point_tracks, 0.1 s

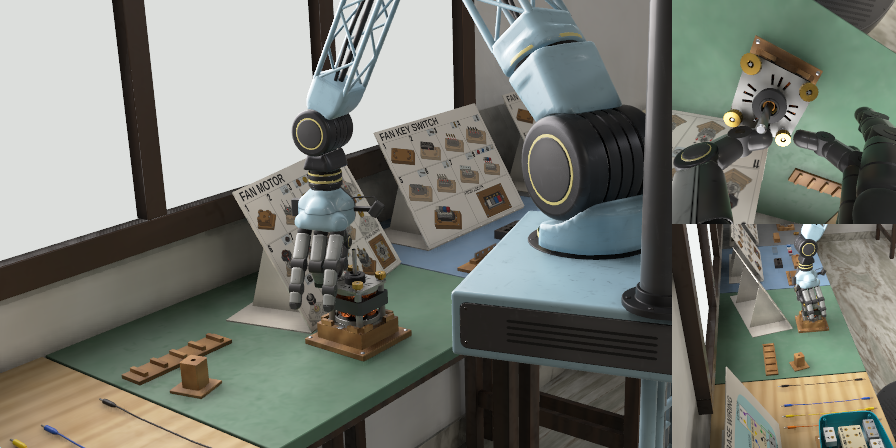R -9 103 1781, 5 96 28, -32 29 -90, 25, tips 0 -26 157, 30 100 174, 0 22 160, -30 101 174. Base. Camera 1524, -6 -96 -29
0: (326.5, 216.0, 1.747)
1: (334.2, 275.9, 1.802)
2: (326.1, 284.3, 1.761)
3: (0.000, -0.026, 0.157)
4: (0.030, 0.100, 0.174)
5: (0.000, 0.022, 0.160)
6: (-0.030, 0.101, 0.174)
base: (0.000, 0.000, 0.000)

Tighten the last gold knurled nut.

0: (326.4, 216.0, 1.747)
1: (333.3, 275.7, 1.803)
2: (326.7, 284.4, 1.760)
3: (0.000, -0.026, 0.158)
4: (0.030, 0.119, 0.162)
6: (-0.030, 0.117, 0.164)
